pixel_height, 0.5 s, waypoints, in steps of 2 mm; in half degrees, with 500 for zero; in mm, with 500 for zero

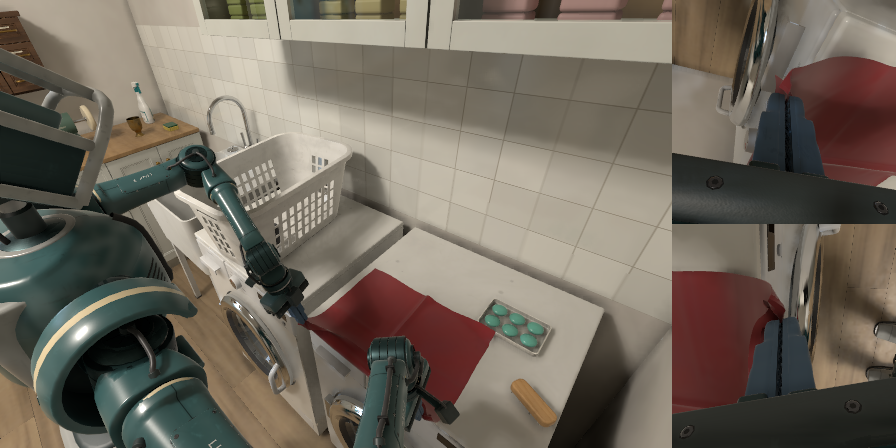R 105 676 311, 25 97 6, -50 19 -85, 1. L -138 678 549, 27 96 -1, 58 -15 80, 2. Camera 1614, -4 58 81, 100 7 0

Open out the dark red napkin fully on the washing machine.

R422387504511542504499 L300295503494473501503
